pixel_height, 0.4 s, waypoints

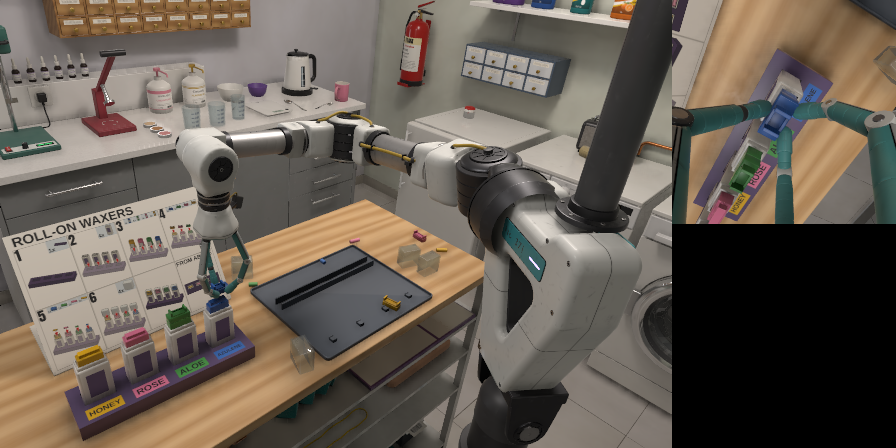R -206 639 823, -1 100 3, 64 3 -77, 20, tips 0 -19 199, 12 9 199, -13 8 198. Base. Camera 811, 3 49 87, 100 -6 0

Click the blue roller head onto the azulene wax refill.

R218292166500500500485t500513496i498491498m500492499 B500500500
